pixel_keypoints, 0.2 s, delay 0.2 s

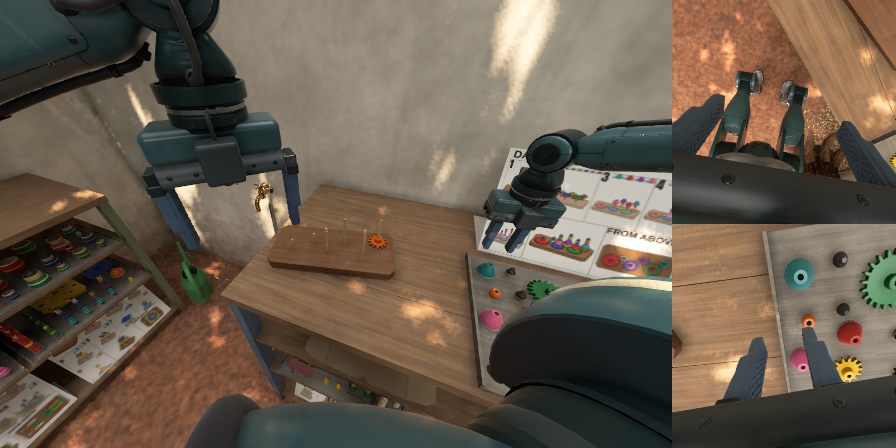R 359 45 494, 0 78 62, 97 16 -20, 36. L -112 1 278, 0 78 62, 92 -24 30, 110. Base. Camera 485, 0 -78 -62

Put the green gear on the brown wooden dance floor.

R741480476690542485720552476 L377346501 B500500500
